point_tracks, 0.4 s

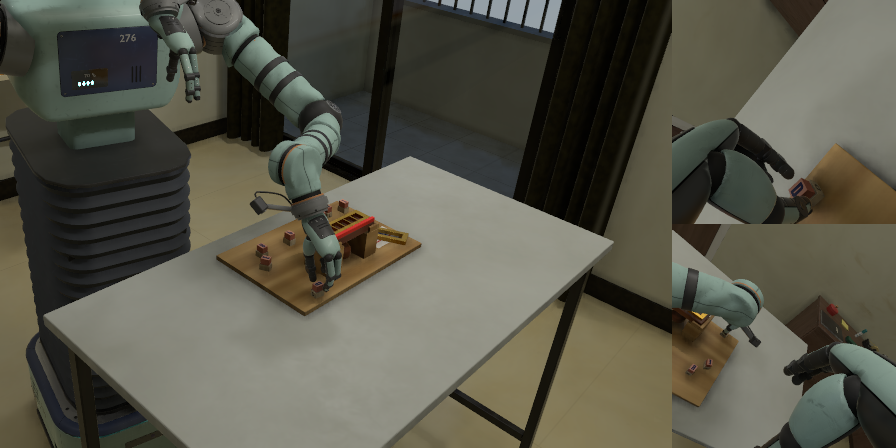R -263 -236 1158, -9 86 50, 57 46 -69, 81, tips 13 -10 103, 18 89 104, 3 89 105. L -28 98 1166, -9 86 51, -68 -42 60, 11, tips 13 -23 104, 13 -56 105, 5 -37 62. Camera 1489, 9 -86 -50
0: (179.2, 12.9, 1.098)
1: (169.0, 75.3, 1.193)
2: (193.2, 94.1, 1.124)
3: (0.013, -0.010, 0.103)
4: (0.018, 0.089, 0.104)
5: (0.003, 0.089, 0.105)
10: (324.6, 220.0, 1.105)
11: (312.8, 275.9, 1.175)
12: (324.8, 284.5, 1.157)
13: (0.013, -0.023, 0.104)
14: (0.013, -0.056, 0.105)
15: (0.005, -0.037, 0.062)

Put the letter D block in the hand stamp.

0: (179.1, 12.8, 1.098)
1: (169.0, 75.3, 1.193)
2: (193.2, 94.0, 1.124)
10: (324.3, 224.1, 1.108)
11: (314.3, 280.9, 1.176)
12: (322.8, 287.0, 1.162)
13: (0.013, -0.028, 0.104)
14: (0.013, -0.048, 0.105)
